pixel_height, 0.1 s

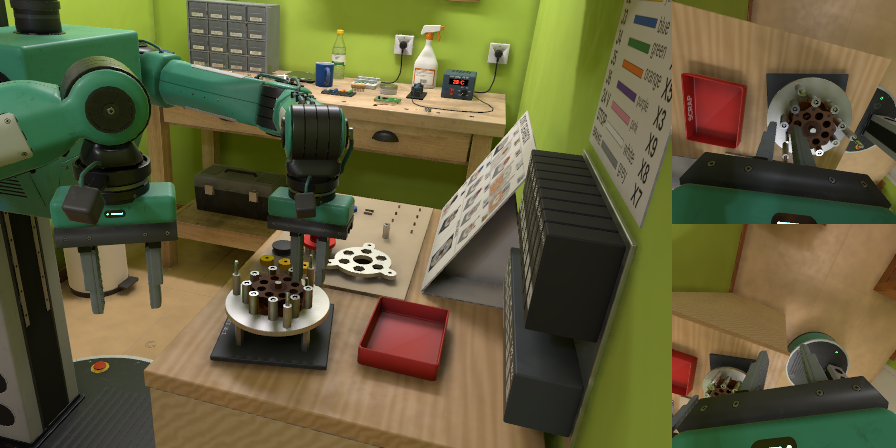R -203 321 501, 0 100 0, -96 0 -28, 46. L -16 390 695, 1 100 0, -97 1 23, 22. Camera 503, 2 41 91, 100 -6 0

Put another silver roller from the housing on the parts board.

R126296182 L307277107
